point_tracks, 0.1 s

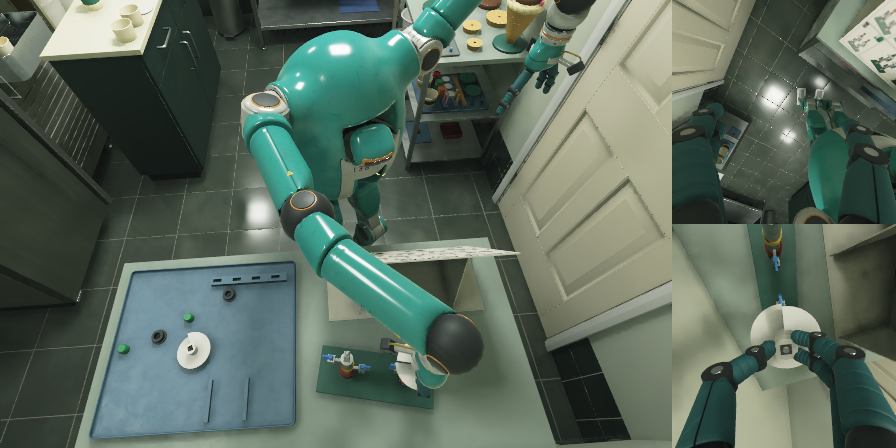R 157 258 641, 5 46 88, 18 -88 45, 15, tips 0 -16 145, 12 15 146, -12 17 146. L 453 -307 842, 3 52 86, -83 49 -26, 126, tips 0 75 145, 12 -74 147, -12 -74 147. Base. Camera 939, -3 -51 -86
0: (433.4, 354.6, 0.535)
1: (419.7, 373.3, 0.633)
2: (420.9, 353.0, 0.649)
3: (0.000, -0.016, 0.145)
4: (0.012, 0.015, 0.146)
5: (-0.012, 0.017, 0.146)
10: (546.4, 49.5, 0.739)
11: (500.8, 108.4, 0.822)
12: (542.6, 84.7, 0.861)
13: (0.000, 0.075, 0.145)
14: (0.012, -0.074, 0.147)
15: (-0.012, -0.074, 0.147)
base: (0.000, 0.000, 0.000)

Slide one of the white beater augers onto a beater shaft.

0: (433.0, 355.0, 0.540)
1: (419.7, 369.3, 0.641)
2: (420.5, 357.4, 0.650)
3: (0.000, 0.002, 0.136)
4: (0.012, 0.001, 0.140)
5: (-0.012, 0.000, 0.139)
10: (546.4, 49.5, 0.739)
11: (500.9, 108.4, 0.822)
12: (542.6, 84.6, 0.861)
